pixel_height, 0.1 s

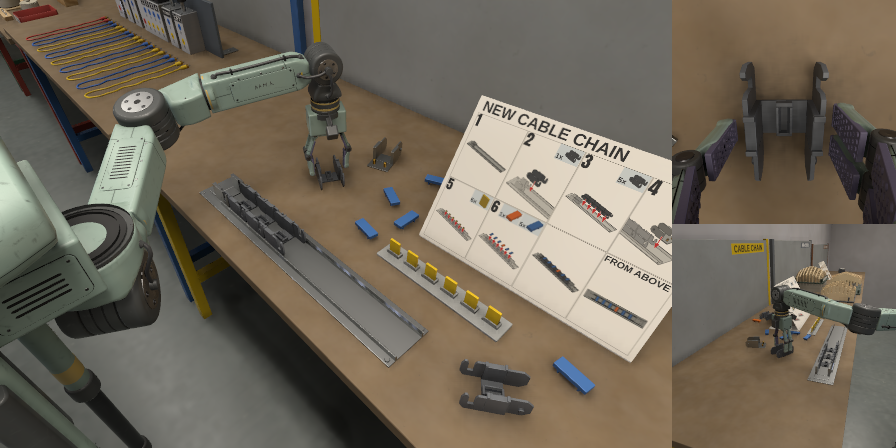R -40 598 875, 0 100 0, -98 0 -20, 72. Base. Camera 643, -2 67 74, 100 4 0

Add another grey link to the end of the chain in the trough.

R328165037500500500500
